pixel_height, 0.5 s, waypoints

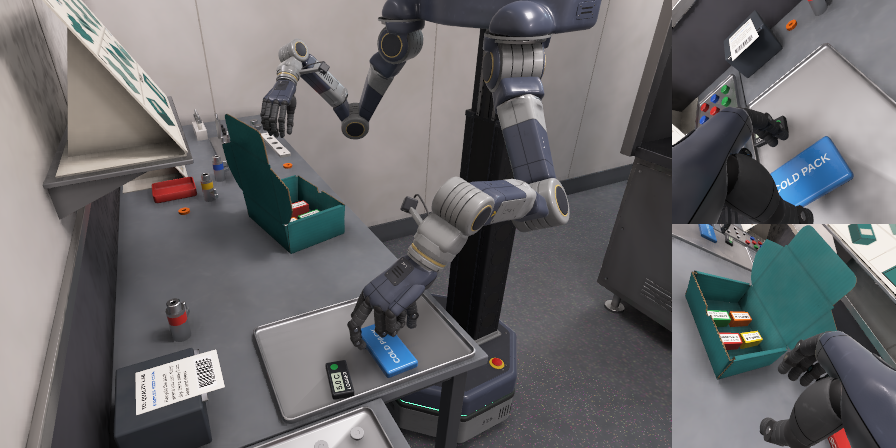R -158 398 1225, -6 98 -20, -26 -21 -94, 52, tips 15 13 124, 21 80 125, 4 80 125, -13 81 122, -27 83 109. L 61 518 554, 0 100 0, 92 0 38, 79, tips 15 0 125, 24 -94 126, 6 -94 125, -10 -40 66, -21 -39 59. Base. Camera 570, -2 50 87, 100 4 0

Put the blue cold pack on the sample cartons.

R284130172500500500501t500500500i500499500m500500500r500500500l500500500 L384343020500500500490t500491500i500503500m500507500r500500500l500500500 B500500500
